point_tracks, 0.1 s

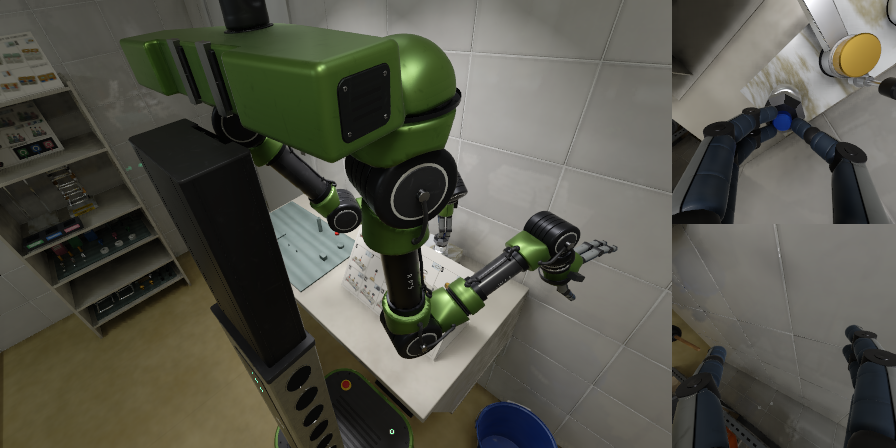R 612 117 782, 88 16 45, 33 -88 -34, 126, tips 0 -75 146, 12 74 147, -12 74 147. L 383 27 1160, 12 81 57, 8 -58 81, 14, tips 0 16 145, 12 -16 147, -12 -15 147. Base. Camera 939, -12 -78 -61
0: (558.7, 266.3, 0.728)
1: (569.3, 295.2, 0.807)
2: (605.0, 245.2, 0.757)
3: (0.000, -0.075, 0.146)
4: (0.012, 0.074, 0.147)
5: (-0.012, 0.074, 0.147)
10: (443.7, 202.4, 1.092)
11: (440.3, 227.7, 1.174)
12: (442.1, 233.4, 1.147)
13: (0.000, 0.016, 0.145)
14: (0.012, -0.016, 0.147)
15: (-0.012, -0.015, 0.147)
base: (0.000, 0.000, 0.000)

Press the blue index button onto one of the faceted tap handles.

0: (558.5, 266.3, 0.728)
1: (569.3, 295.2, 0.807)
2: (604.9, 245.2, 0.757)
10: (442.5, 200.1, 1.089)
11: (439.0, 225.2, 1.174)
12: (441.1, 231.9, 1.141)
13: (0.000, 0.020, 0.144)
14: (0.012, -0.019, 0.146)
15: (-0.012, -0.019, 0.146)
